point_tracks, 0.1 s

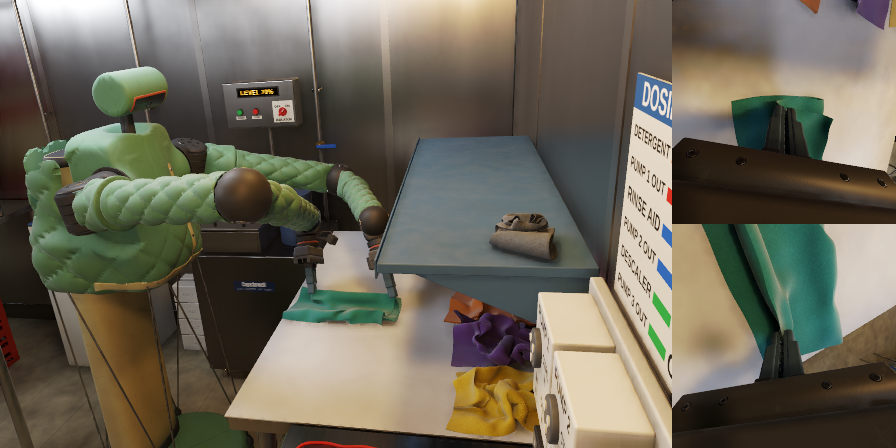R -68 187 1568, 9 98 -15, -34 -11 -94, 2. L 155 190 1501, 23 95 -20, -40 -9 -91, 2. Base. Camera 1646, -8 -94 -34
0: (307.7, 246.8, 1.585)
1: (312.8, 288.4, 1.578)
2: (309.8, 288.4, 1.557)
10: (380.8, 250.1, 1.524)
11: (390.4, 292.3, 1.490)
12: (392.9, 292.1, 1.511)
base: (0.000, 0.000, 0.000)

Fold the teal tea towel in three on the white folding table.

0: (307.8, 246.9, 1.588)
1: (312.7, 288.4, 1.578)
2: (310.0, 288.4, 1.560)
10: (381.2, 250.1, 1.527)
11: (390.7, 292.2, 1.493)
12: (392.9, 292.1, 1.511)
